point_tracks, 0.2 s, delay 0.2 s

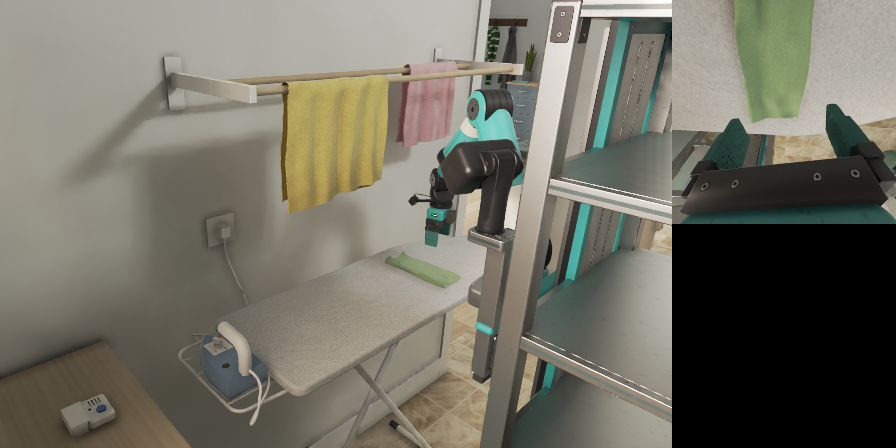R 320 38 1576, -2 92 38, 53 -32 78, 94. Camera 1627, 2 -93 -37
0: (440.3, 199.3, 1.530)
1: (429.7, 241.5, 1.531)
2: (443.2, 229.3, 1.621)

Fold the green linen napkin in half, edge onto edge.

0: (451.5, 197.5, 1.490)
1: (437.1, 239.7, 1.496)
2: (457.3, 229.7, 1.573)
